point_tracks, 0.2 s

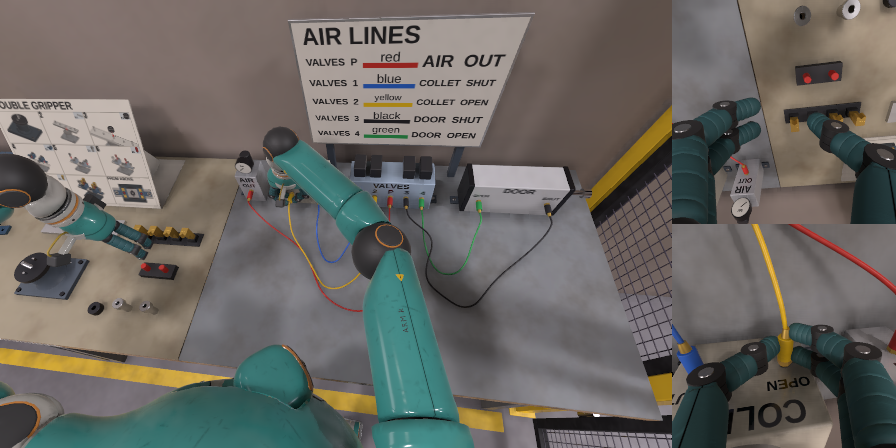R -121 -68 853, -5 38 92, -99 -10 -2, 6, tips 0 -11 145, 12 11 146, -12 12 146. L -411 45 639, 11 44 89, -95 -20 22, 40, tips 0 29 145, 12 -28 147, -12 -28 146. Base. Camera 732, -8 -53 -85
0: (285.5, 174.2, 0.742)
1: (294.4, 198.0, 0.853)
2: (284.8, 197.0, 0.853)
3: (0.000, -0.011, 0.145)
4: (0.012, 0.011, 0.146)
5: (-0.012, 0.012, 0.146)
10: (80.3, 218.3, 0.532)
11: (117.4, 242.0, 0.646)
12: (141.8, 248.6, 0.633)
13: (0.000, 0.029, 0.145)
14: (0.012, -0.028, 0.147)
15: (-0.012, -0.028, 0.146)
base: (0.000, 0.000, 0.000)

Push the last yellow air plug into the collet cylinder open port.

0: (286.6, 171.4, 0.747)
1: (294.3, 194.9, 0.858)
2: (286.9, 194.1, 0.858)
3: (0.000, 0.014, 0.131)
4: (0.012, -0.007, 0.137)
5: (-0.012, -0.008, 0.137)
10: (81.3, 217.3, 0.534)
11: (118.1, 241.3, 0.648)
12: (142.4, 247.8, 0.635)
